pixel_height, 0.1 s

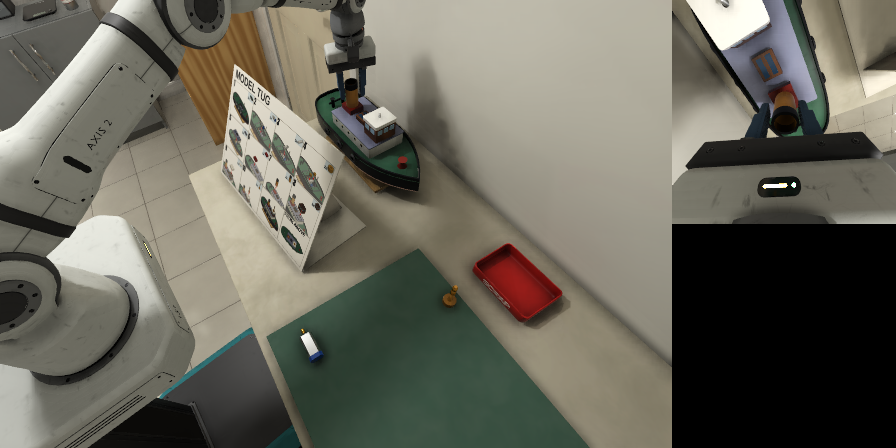R -10 508 756, 0 100 1, -98 0 -18, 40. Base. Camera 675, -8 82 57, 99 10 0

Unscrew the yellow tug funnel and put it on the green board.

R351091166499555500500 B500500500
